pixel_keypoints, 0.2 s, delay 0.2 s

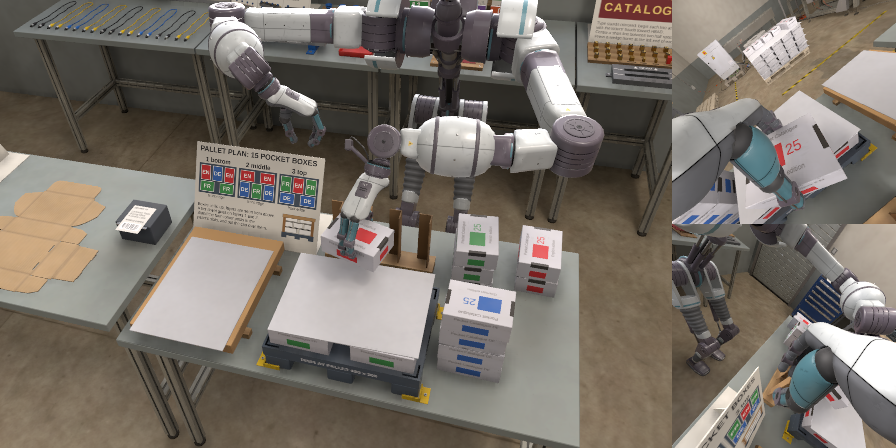R -93 -244 1687, 5 74 67, 99 6 -13, 31, tips 21 32 153, 30 83 155, 6 84 154. L 55 27 1538, 4 73 69, 46 -62 63, 107, tips 21 7 153, 30 -119 155, 6 -121 155. Base. Camera 2035, -5 -74 -67

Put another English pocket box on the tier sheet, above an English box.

R462313500458369499474369500t500500500i500501500m500500500 L484485513492514510480559512t500465503i499526501m500513500 B500500500
